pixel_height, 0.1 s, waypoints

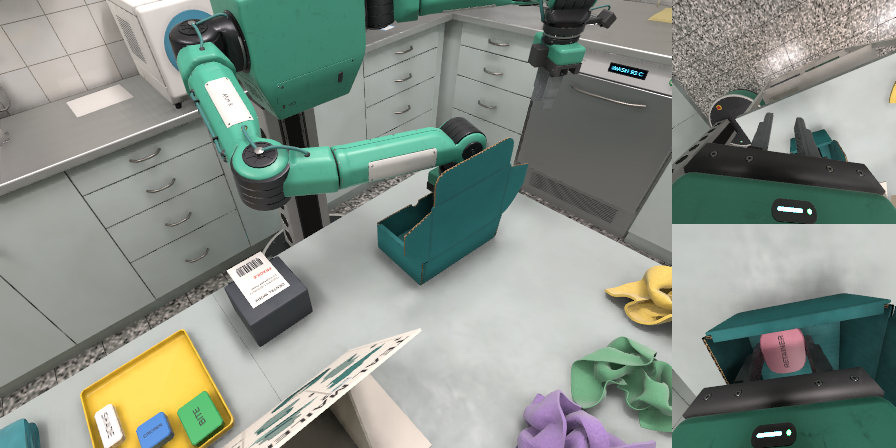R 197 607 626, 0 100 0, 55 0 -83, 57. L 402 404 770, 0 100 0, 6 0 -100, 32. Camera 625, -7 68 73, 100 10 0

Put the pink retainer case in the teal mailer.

R448221018500500500493 L541098222500500500500
